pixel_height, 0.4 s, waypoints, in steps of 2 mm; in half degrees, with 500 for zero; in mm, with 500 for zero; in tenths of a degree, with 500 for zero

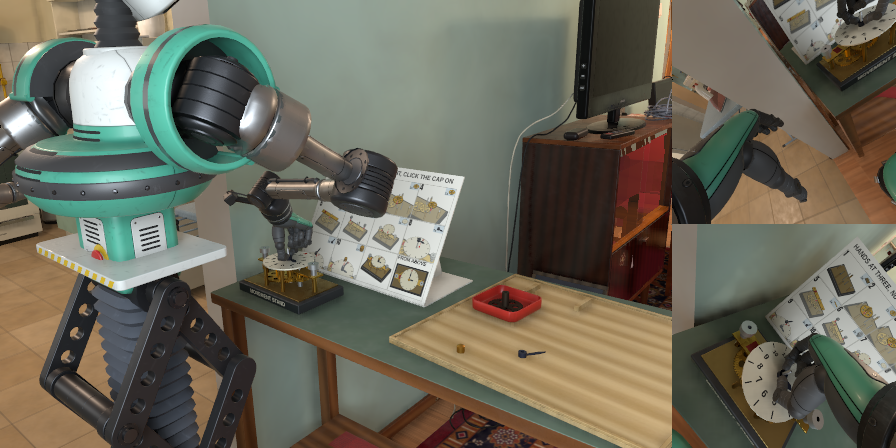R -131 483 1324, 2 100 1, 39 -1 92, 3, tips 18 33 106, 18 58 108, 6 45 63, -10 43 56, -22 42 51. L -455 449 1377, 0 100 0, -68 0 -73, 96, tips 15 12 123, 21 -106 124, 4 -106 125, -13 -107 122, -28 -104 102. Base. Camera 1390, -1 29 96, 100 5 0

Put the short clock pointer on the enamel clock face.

R290258453500500500502t500499500i500502500m500500501r500499500l501500500 L156243471 B500500500
